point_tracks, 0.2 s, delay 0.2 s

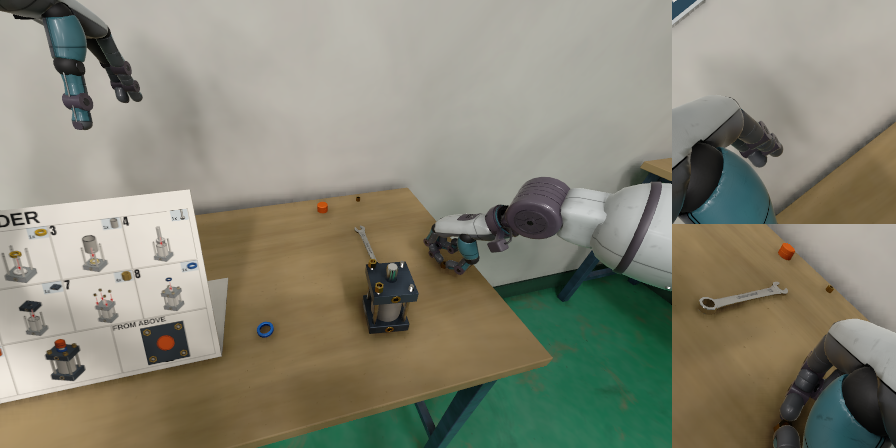R 260 95 692, -1 79 62, -58 -51 64, 0, tips 24 43 133, 27 70 136, 9 56 80. L -360 -191 454, 0 79 61, 9 61 -79, 119, tips 21 14 152, 30 -130 154, 6 -130 154. Base. Camera 1361, 0 -79 -62
0: (456.4, 223.5, 0.618)
1: (446.6, 265.1, 0.685)
2: (439.8, 260.2, 0.698)
3: (0.024, 0.043, 0.133)
4: (0.027, 0.070, 0.136)
5: (0.009, 0.056, 0.080)
10: (62.8, 6.8, 0.380)
11: (80.6, 115.8, 0.399)
12: (128.0, 90.9, 0.508)
13: (0.021, 0.014, 0.152)
14: (0.030, -0.130, 0.154)
15: (0.006, -0.130, 0.154)
base: (0.000, 0.000, 0.000)

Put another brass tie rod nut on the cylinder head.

0: (460.3, 212.3, 0.599)
1: (449.8, 256.2, 0.667)
2: (442.7, 251.3, 0.680)
3: (0.025, 0.052, 0.129)
4: (0.028, 0.061, 0.131)
5: (0.009, 0.056, 0.079)
10: (62.3, 6.4, 0.379)
11: (80.2, 115.6, 0.398)
12: (127.7, 90.7, 0.508)
